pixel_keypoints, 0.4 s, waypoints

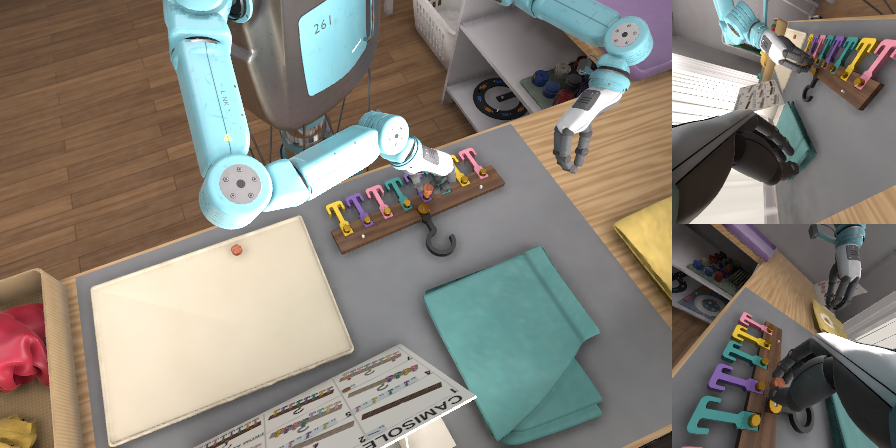R 191 -79 966, 4 49 87, 100 -5 -2, 13, tips 15 33 124, 24 58 125, 6 63 125. L 455 -118 886, 22 83 51, 86 -41 31, 10, tips 15 -34 124, 21 -59 125, 4 -59 125. Base. Camera 880, -5 -49 -87

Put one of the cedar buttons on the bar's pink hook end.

R637378514621430514631435510t500507498i499498500m500495498 L738316500741402501728412499t500500500i500500500m500500500
